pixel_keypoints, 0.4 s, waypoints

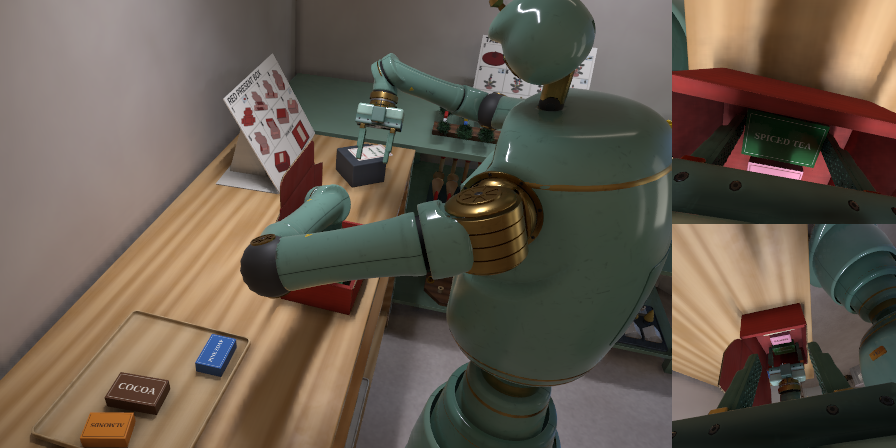R 89 -165 1309, -19 98 0, 97 19 -18, 55. L -27 134 1179, -5 83 56, -96 -20 21, 88. Base. Camera 1597, 5 -82 -56

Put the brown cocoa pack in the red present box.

R545326500 L490488456464551459512566459
